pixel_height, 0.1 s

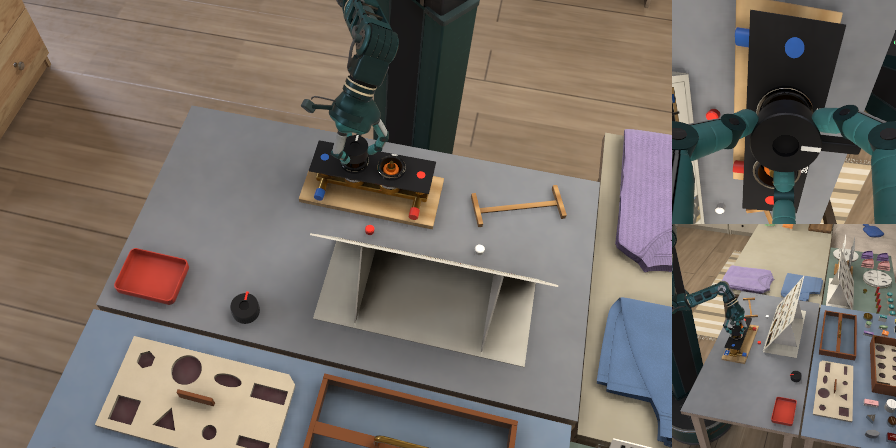R -1 1181 915, -1 100 0, 60 0 80, 49, tips 0 -32 152, 30 17 152, -28 16 152. Base. Camera 1321, -3 85 53, 100 3 0

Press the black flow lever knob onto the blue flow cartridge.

R354148136500500499486t500520492i476484489m523487490 B500500500
